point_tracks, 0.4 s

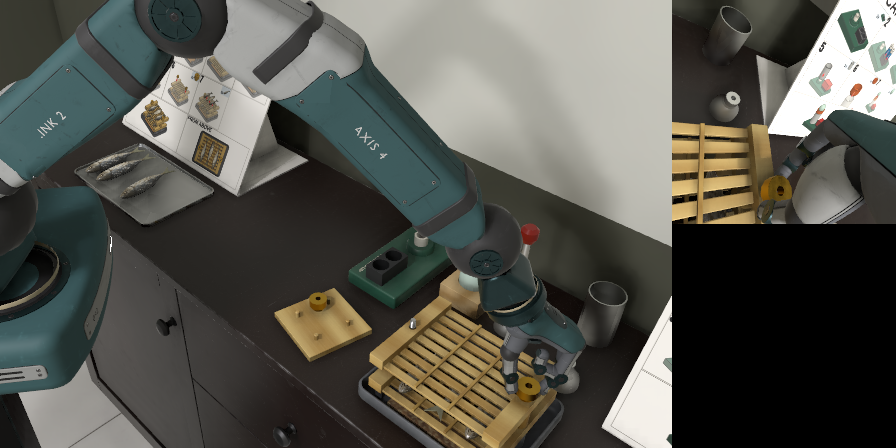R 232 192 806, -13 85 52, 99 8 12, 13, tips 14 27 124, 15 65 125, 6 45 64. Base. Camera 1597, 1 -80 -60
0: (558.6, 304.9, 0.744)
1: (515.1, 382.4, 0.804)
2: (541.6, 383.8, 0.808)
3: (0.014, 0.027, 0.124)
4: (0.015, 0.065, 0.125)
5: (0.006, 0.045, 0.064)
base: (0.000, 0.000, 0.000)

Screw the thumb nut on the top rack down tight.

0: (561.6, 325.9, 0.719)
1: (520.2, 381.6, 0.806)
2: (536.7, 387.2, 0.803)
3: (0.016, 0.033, 0.123)
4: (0.017, 0.059, 0.124)
